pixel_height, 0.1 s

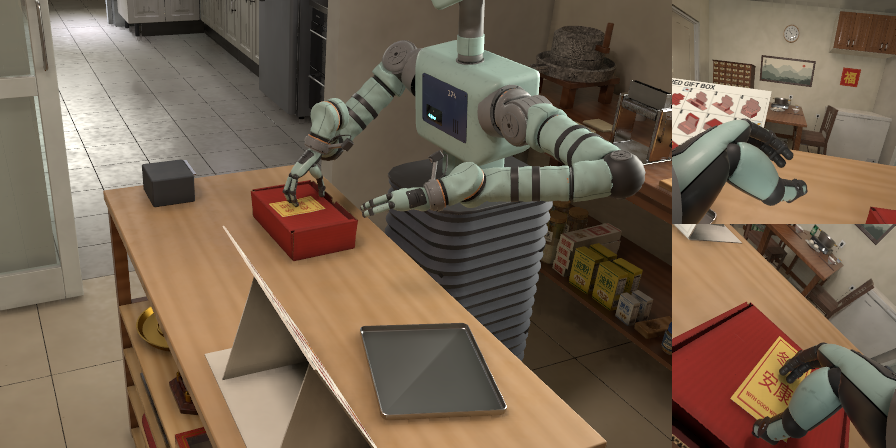R -31 785 1662, 20 98 -3, -87 16 -46, 56, tips 13 4 104, 18 73 105, 3 72 105. L 104 675 1393, -74 53 41, 59 21 78, 27, tips 13 -19 105, 18 -59 105, 3 -59 105. Base. Camera 877, 2 46 89, 100 -5 0

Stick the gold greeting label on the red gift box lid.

R308198090500500499522t500490500i500510501m500520500 L370207202500500500499t500500500i500501500m500500500 B500500500
